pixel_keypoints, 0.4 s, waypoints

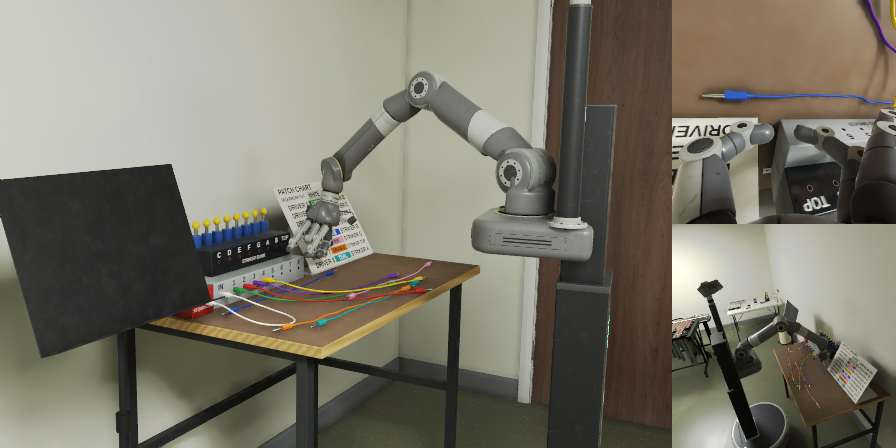R -65 102 2377, -24 97 0, -39 -9 -92, 24, tips 0 -25 158, 30 122 159, 0 22 160, -30 124 157. Base. Camera 545, 1 -99 -16

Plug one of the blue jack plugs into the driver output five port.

R497495517491548523485550523t500500500i500503497m500500500r500500500 B500500500
